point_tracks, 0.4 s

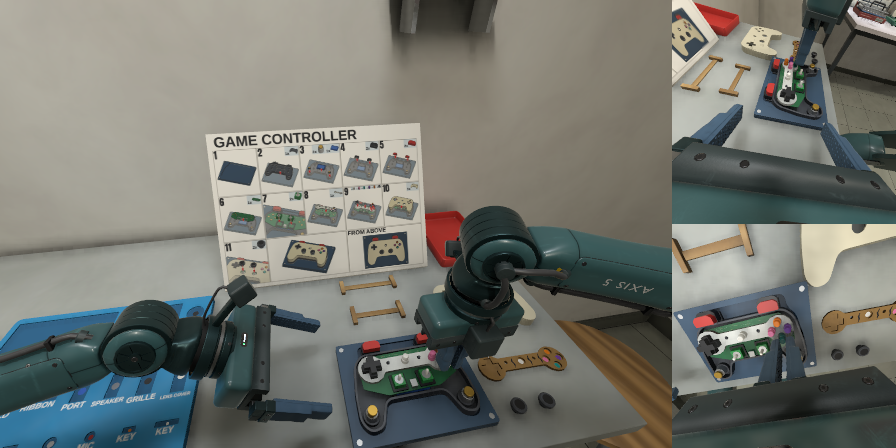R 159 190 419, 0 81 58, 98 -11 15, 7. L -29 189 405, 85 33 41, 16 57 -80, 110. Base. Head 0 36. Camera 451, 0 -81 -58
0: (471.0, 301.7, 0.349)
1: (439.1, 359.7, 0.417)
2: (457.2, 356.2, 0.421)
10: (225.1, 348.4, 0.356)
11: (319.6, 414.1, 0.353)
12: (309.3, 322.0, 0.457)
base: (0.000, 0.000, 0.000)
head: (-0.001, 0.620)

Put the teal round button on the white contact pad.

0: (469.7, 304.8, 0.352)
1: (438.3, 361.9, 0.419)
2: (456.0, 358.5, 0.424)
